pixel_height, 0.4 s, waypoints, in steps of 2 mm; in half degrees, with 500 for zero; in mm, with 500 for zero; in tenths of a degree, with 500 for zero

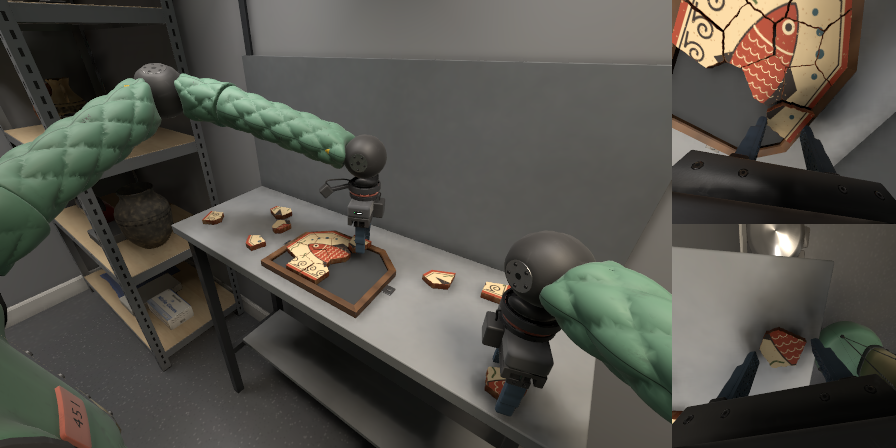R 237 444 288, 0 100 0, -35 0 -94, 73. L 55 424 631, 0 100 0, 29 0 96, 47. Base. Camera 1286, -1 51 86, 100 2 0

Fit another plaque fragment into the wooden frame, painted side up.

R502381419500500500500 L361243427500500500490 B500500500
